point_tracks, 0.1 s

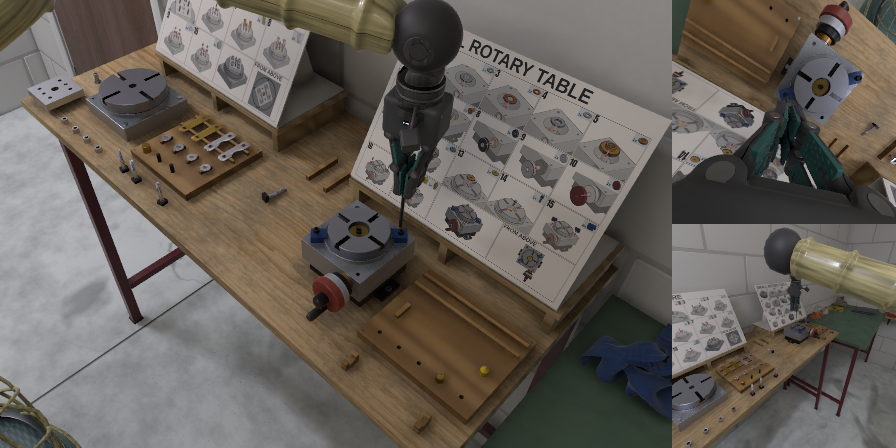R 109 -67 908, 0 70 71, -87 -36 35, 4. Base. Camera 1650, 0 -70 -71
0: (416.5, 110.5, 0.823)
1: (415.9, 180.7, 0.904)
2: (401.2, 175.3, 0.912)
base: (0.000, 0.000, 0.000)

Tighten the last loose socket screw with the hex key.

0: (414.2, 108.4, 0.820)
1: (412.8, 178.1, 0.903)
2: (400.0, 174.4, 0.908)
